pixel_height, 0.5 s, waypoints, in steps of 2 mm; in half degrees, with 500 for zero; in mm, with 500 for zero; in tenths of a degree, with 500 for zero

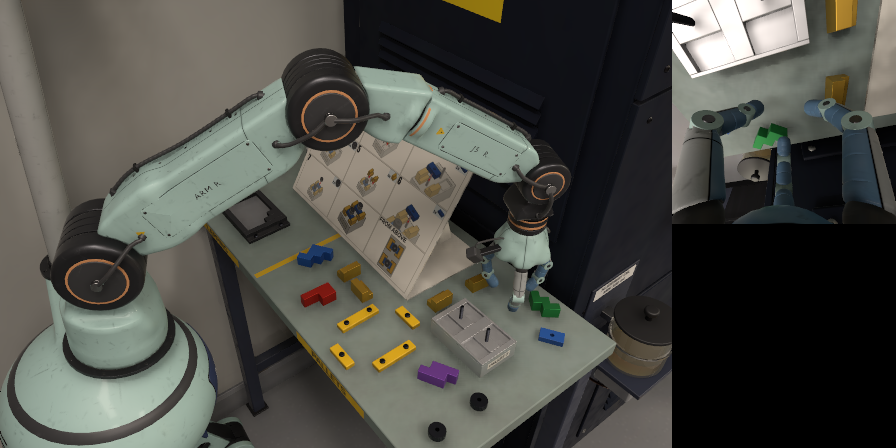R 274 771 717, 0 100 0, 18 0 98, 53, tips 0 -34 147, 30 17 147, -30 17 147. Base. Camera 1679, -3 65 76, 100 4 0

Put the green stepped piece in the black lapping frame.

R539288457504569498501t500500500i500500500m500500500 B500500500
